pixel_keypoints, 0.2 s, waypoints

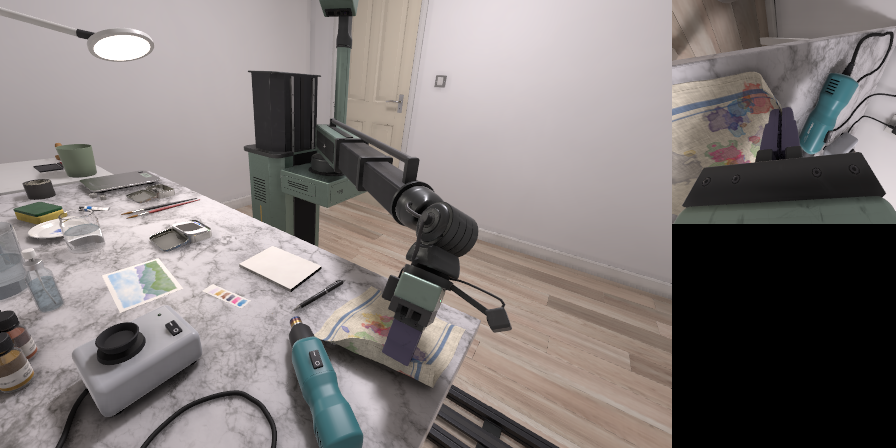R 88 177 419, -39 92 -7, -38 -23 -90, 2. Base. Camera 378, 5 -91 -42

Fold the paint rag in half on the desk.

R604548564575659532573657545 B500500500
